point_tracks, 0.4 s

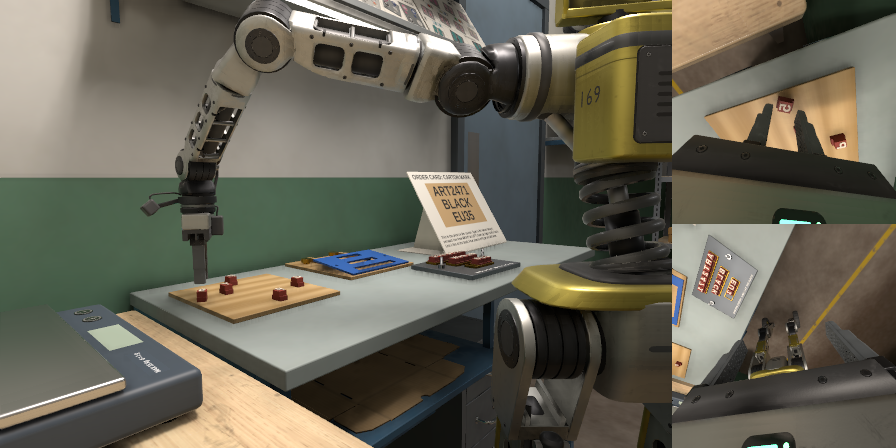R 554 -247 967, 2 100 9, 100 -1 -4, 110. L -259 98 806, 2 100 9, -21 -8 97, 32. Base. Camera 227, -2 -100 -9
0: (577.6, 61.8, 0.956)
1: (546.9, 116.2, 0.970)
2: (604.6, 115.0, 0.965)
10: (197.3, 211.8, 0.796)
11: (201.5, 271.6, 0.831)
12: (198.7, 277.0, 0.781)
base: (0.000, 0.000, 0.000)

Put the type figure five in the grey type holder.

0: (577.6, 61.8, 0.956)
1: (546.9, 116.2, 0.970)
2: (604.5, 114.9, 0.965)
10: (197.9, 217.5, 0.798)
11: (201.9, 276.8, 0.834)
12: (199.2, 282.6, 0.784)
